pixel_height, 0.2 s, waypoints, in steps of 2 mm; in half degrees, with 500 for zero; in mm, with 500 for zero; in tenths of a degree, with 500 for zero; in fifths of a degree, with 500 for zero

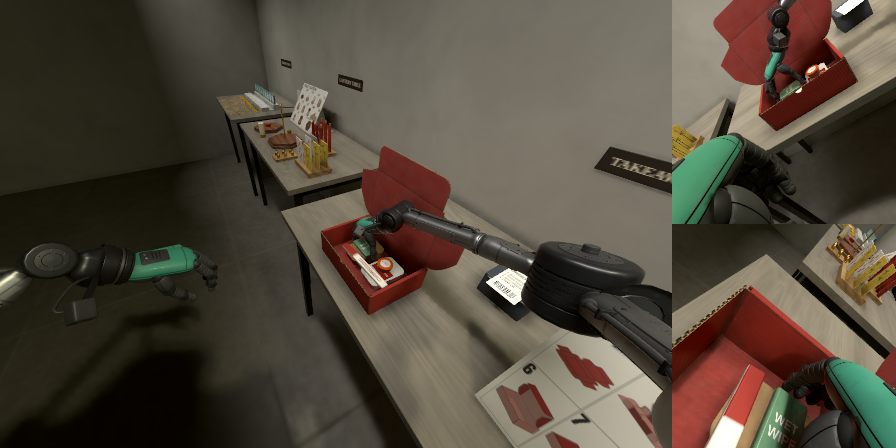R 95 541 550, 2 100 1, -47 0 88, 91, tips 15 -6 125, 21 99 126, 4 100 125, -13 100 122, -28 100 105. L -279 421 296, 13 99 11, -76 17 -62, 21, tips 15 -29 124, 21 -65 125, 4 -65 125, -13 -65 121, -27 -67 109. Base. Head -5 35. Camera 1364, 0 63 77, 100 -1 0

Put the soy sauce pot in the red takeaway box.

R364242418t500500500i500500500m500501500r500500500l500500500 L200289472t500500500i500500500m500500500r500500500l500500500 B500500500
